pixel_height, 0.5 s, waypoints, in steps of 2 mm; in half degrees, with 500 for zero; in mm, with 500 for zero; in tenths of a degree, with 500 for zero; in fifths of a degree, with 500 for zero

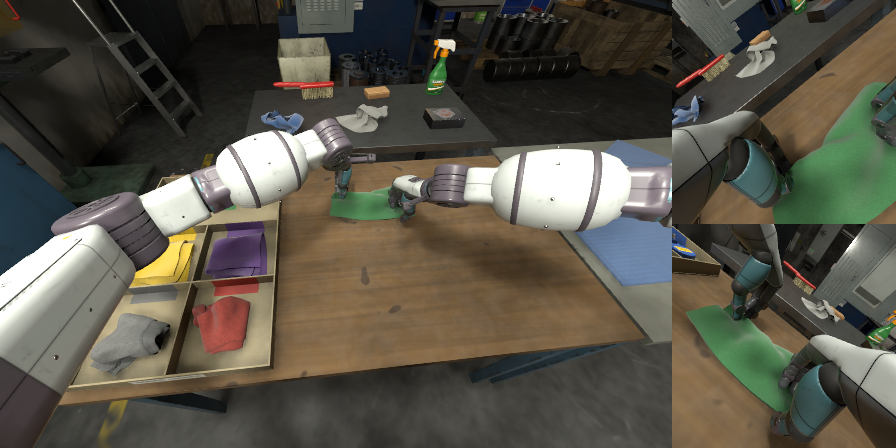R 199 586 540, -1 100 8, -27 -8 96, 37, tips 21 29 153, 30 87 154, 6 87 155. L 20 572 607, 1 99 -14, -8 -13 -99, 0, tips 23 -48 151, 29 -70 154, 6 -68 153. Base. Head -6 50. Camera 1409, 0 77 64, 100 0 0

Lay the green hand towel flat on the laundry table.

R398210410500500500492t501507499i500496499m500498500 L341191418500500500499t501478491i500517493m501506497 B500500500
